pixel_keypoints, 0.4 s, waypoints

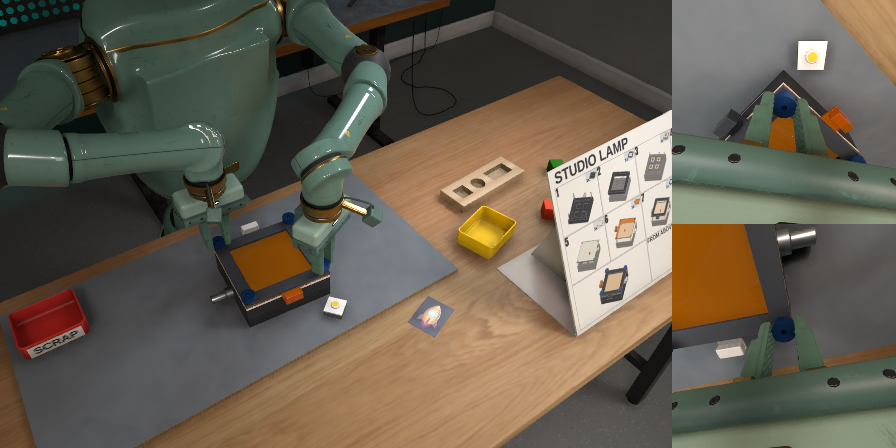R -216 29 1046, 0 73 69, -86 35 -37, 22. L -23 65 1003, -1 72 69, -51 59 -63, 22. Base. Camera 828, -1 -73 -69

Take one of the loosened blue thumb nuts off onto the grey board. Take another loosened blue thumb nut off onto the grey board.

R371441495383512494379523496 L485473494487556501484543488 B500500500
